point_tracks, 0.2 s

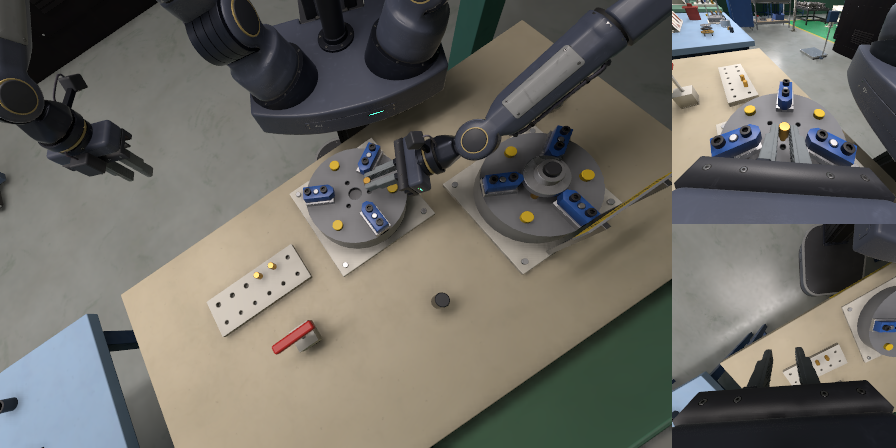R -385 -100 608, 19 29 94, 97 -18 -15, 32. L 77 -94 683, -77 24 59, -4 -94 34, 15. Base. Camera 763, -19 -29 -94
0: (75.5, 137.4, 0.496)
1: (124.0, 173.8, 0.612)
2: (147.4, 168.4, 0.604)
10: (422.2, 159.8, 0.612)
11: (370.0, 172.8, 0.689)
12: (371.2, 187.1, 0.677)
base: (0.000, 0.000, 0.000)

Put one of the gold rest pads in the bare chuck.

0: (75.4, 137.7, 0.496)
1: (123.9, 174.0, 0.612)
2: (147.3, 168.6, 0.605)
10: (422.3, 165.9, 0.635)
11: (371.1, 179.5, 0.707)
12: (371.9, 187.7, 0.701)
